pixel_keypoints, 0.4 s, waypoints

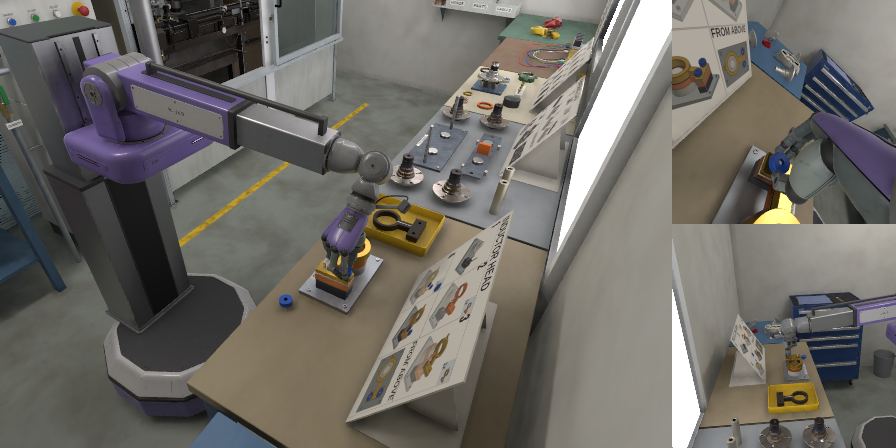R 22 99 905, -4 78 62, -58 49 -65, 21, tips 12 29 121, 23 65 122, 6 66 122, -8 29 68, -16 31 59. Camera 1594, 4 -78 -62

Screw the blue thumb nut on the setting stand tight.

R511502500513562492504569508t509527488i498487496m499486495r500500496l500500498
